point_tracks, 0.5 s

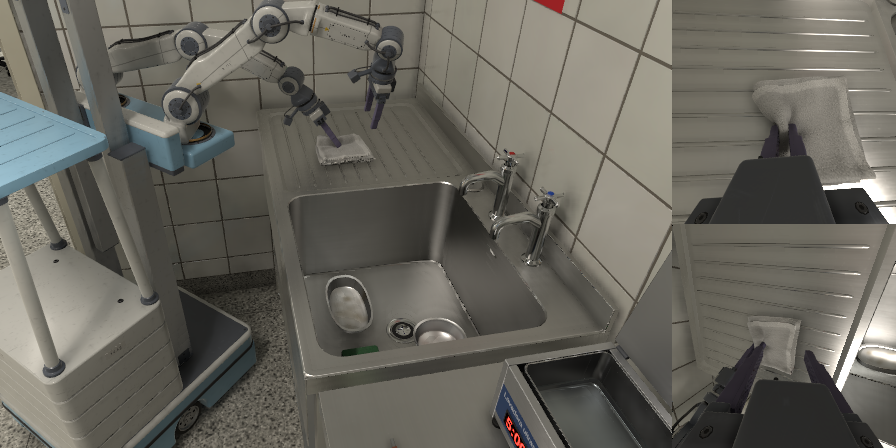R 100 -308 1496, -14 57 81, 22 82 -54, 60. L 2 -259 1662, 54 65 53, 24 48 -84, 12. Camera 1690, 1 -81 -59
0: (378.7, 81.8, 1.399)
1: (366.4, 105.2, 1.517)
2: (373.6, 124.9, 1.474)
10: (314.2, 112.3, 1.599)
11: (336.8, 143.1, 1.648)
12: (334.3, 139.5, 1.676)

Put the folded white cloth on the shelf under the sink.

0: (373.1, 71.2, 1.388)
1: (362.5, 97.1, 1.506)
2: (369.7, 116.0, 1.460)
10: (305.0, 87.5, 1.559)
11: (326.0, 120.9, 1.614)
12: (324.2, 118.0, 1.635)
